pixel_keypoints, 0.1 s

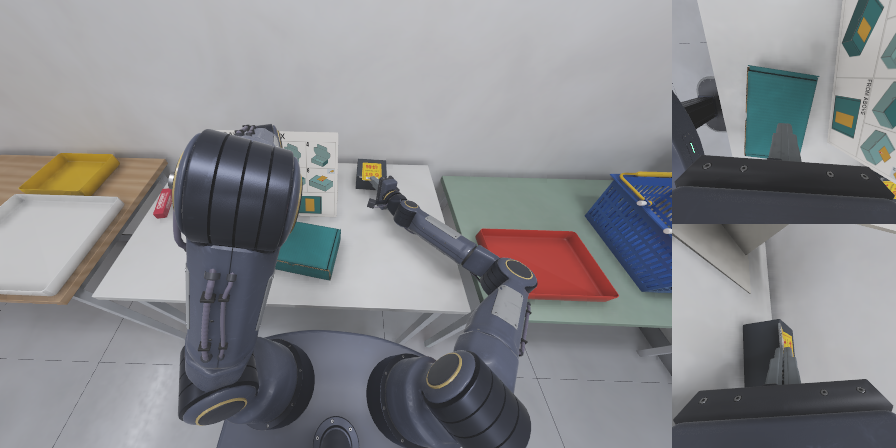R 143 -169 904, -37 -61 70, 2 -76 -65, 0. L -153 -33 662, 0 60 80, 16 -79 59, 0. Base. Camera 710, 0 -59 -80

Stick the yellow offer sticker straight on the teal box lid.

R553450491535432496536425497 L436434500 B500500500
